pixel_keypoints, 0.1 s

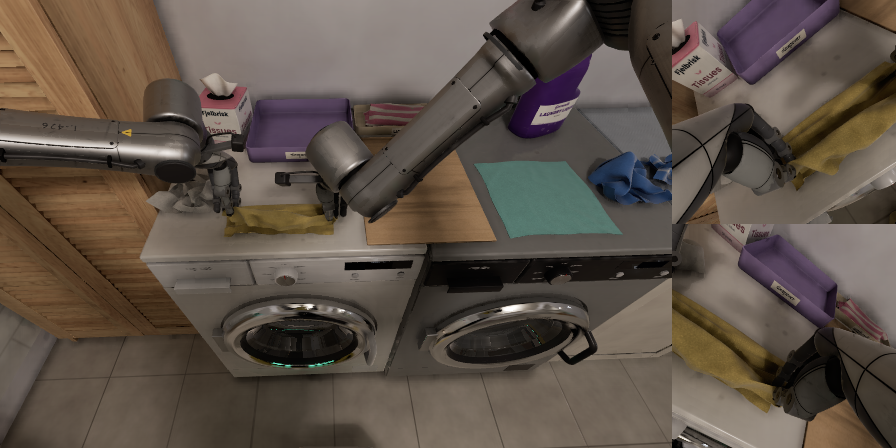R -12 -20 680, 0 74 68, 0 -68 74, 0, tips 18 48 132, 25 60 135, 6 59 134, -11 57 131. L -218 -32 664, 1 88 48, 0 48 -88, 0, tips 18 -46 133, 25 -60 136, 6 -58 134, -11 -54 132. Base. Head 0 49. Camera 548, 0 -66 -76

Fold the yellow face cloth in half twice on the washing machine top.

R491409499493488497493479498t501512495i498491497m500497499 L384385513391475498394470500t501484494i498512495m500503499r500500500 B500500500
